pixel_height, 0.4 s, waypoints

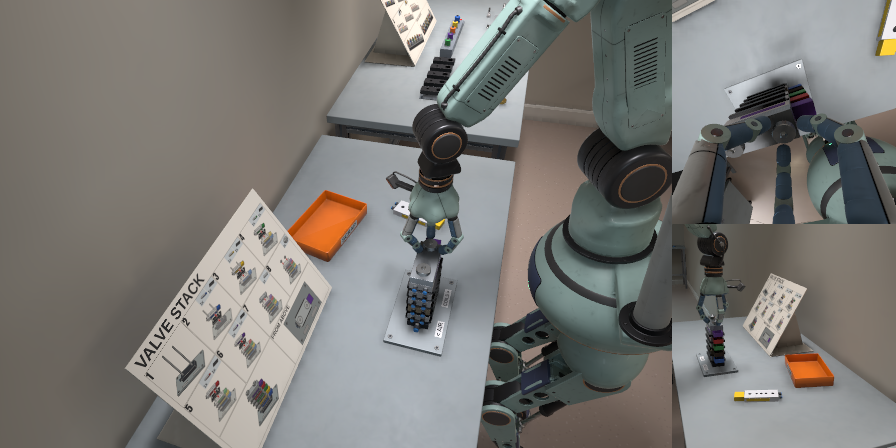R 144 706 687, 2 100 0, 93 -2 37, 36, tips 0 -26 146, 23 13 146, -23 13 146. Base. Camera 887, -4 68 73, 100 6 0

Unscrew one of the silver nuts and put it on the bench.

R430241180500500501495t500504500i496498500m504498500 B500500500
